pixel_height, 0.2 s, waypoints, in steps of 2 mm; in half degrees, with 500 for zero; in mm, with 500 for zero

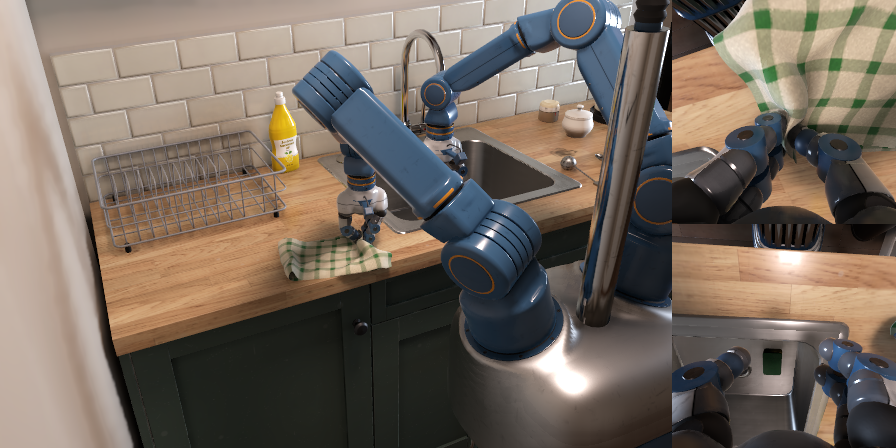R 202 598 1260, 0 100 0, -92 0 -39, 62, tips 0 -43 116, 15 42 117, -15 42 117. L 27 665 1167, 0 100 0, -98 0 -19, 0, tips 0 14 116, 15 -7 119, -15 -8 119. Camera 1604, -2 48 88, 100 5 0

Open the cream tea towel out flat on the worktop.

R437183503500500500501t500500500i500500500m500500500 L360227476500499500500t500485490i500512493m500514492
